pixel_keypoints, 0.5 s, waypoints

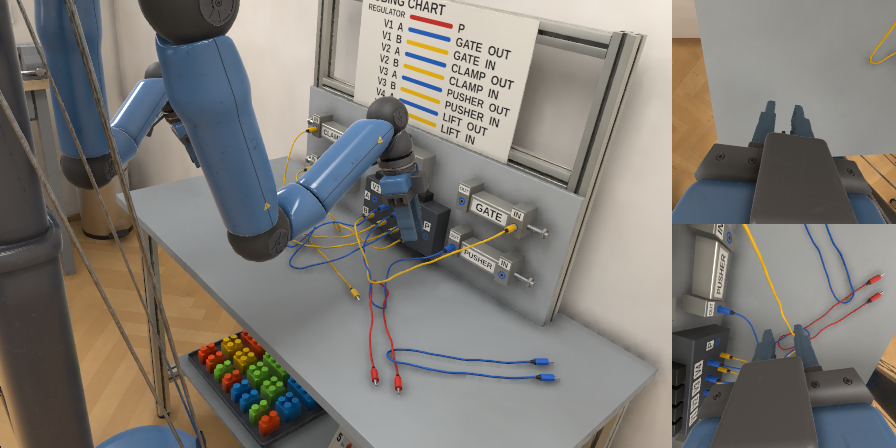R 146 12 1102, 25 90 35, -40 42 -81, 30. L -350 -165 1453, 23 76 60, 48 45 -75, 25. Base. Camera 702, 8 -88 -48

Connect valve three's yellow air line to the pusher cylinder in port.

R520458564537540542516548562 L344340500 B500500500
